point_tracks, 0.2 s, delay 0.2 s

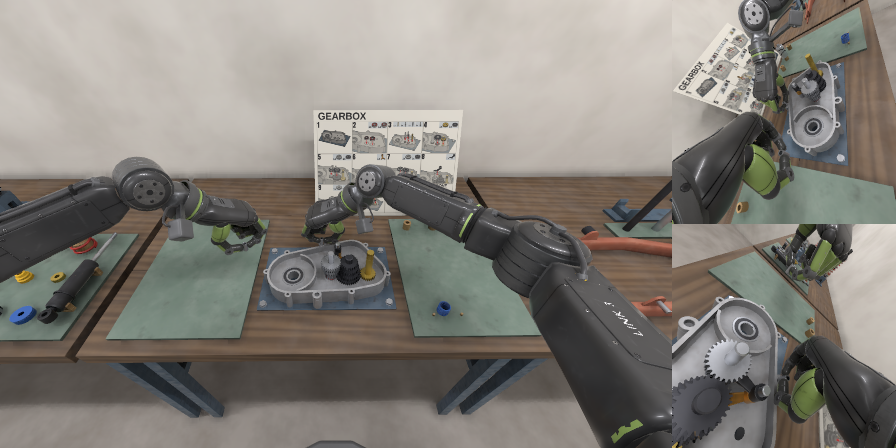R -37 46 676, -6 67 74, -99 -10 1, 0, tips 17 35 106, 19 55 108, 7 44 65, -10 42 58, -22 42 52. L -186 51 560, 0 73 68, -81 40 -42, 0, tips 17 -35 106, 19 -56 108, 6 -44 68, -10 -41 61, -21 -41 55. Base. Head 0 43. Camera 540, 0 -73 -68
0: (321.6, 207.1, 0.587)
1: (324.3, 241.6, 0.675)
2: (316.4, 240.8, 0.676)
3: (0.017, 0.035, 0.106)
4: (0.019, 0.055, 0.108)
5: (0.007, 0.044, 0.065)
6: (-0.010, 0.042, 0.058)
7: (-0.022, 0.042, 0.052)
10: (230.1, 202.2, 0.479)
11: (240.9, 249.5, 0.556)
12: (250.1, 245.4, 0.565)
13: (0.017, -0.035, 0.106)
14: (0.019, -0.056, 0.108)
15: (0.006, -0.044, 0.068)
16: (-0.010, -0.041, 0.061)
17: (-0.021, -0.041, 0.055)
base: (0.000, 0.000, 0.000)
head: (-0.001, 0.751)

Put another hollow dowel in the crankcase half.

0: (321.4, 208.4, 0.590)
1: (324.1, 242.6, 0.678)
2: (316.2, 241.8, 0.678)
3: (0.018, 0.038, 0.105)
4: (0.019, 0.051, 0.106)
6: (-0.011, 0.042, 0.059)
7: (-0.021, 0.042, 0.052)
10: (230.2, 202.1, 0.479)
11: (241.0, 249.5, 0.556)
12: (250.1, 245.3, 0.565)
13: (0.017, -0.037, 0.105)
14: (0.019, -0.053, 0.107)
16: (-0.010, -0.041, 0.060)
head: (0.001, 0.751)
